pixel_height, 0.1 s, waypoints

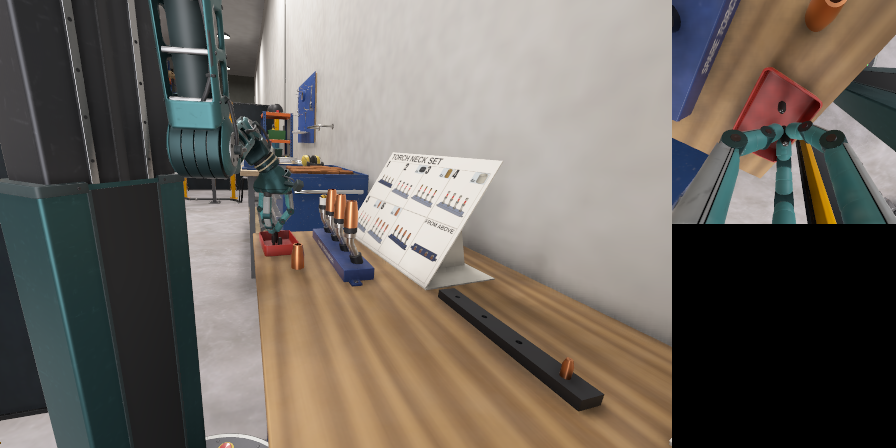R -157 219 766, 0 100 0, -93 0 -38, 6, tips 0 -10 152, 10 6 152, -11 6 152. Base. Camera 283, 1 26 97, 100 -4 0

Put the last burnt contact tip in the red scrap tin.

R272237033500500500494t500513493i484491490m516491490 B500500500
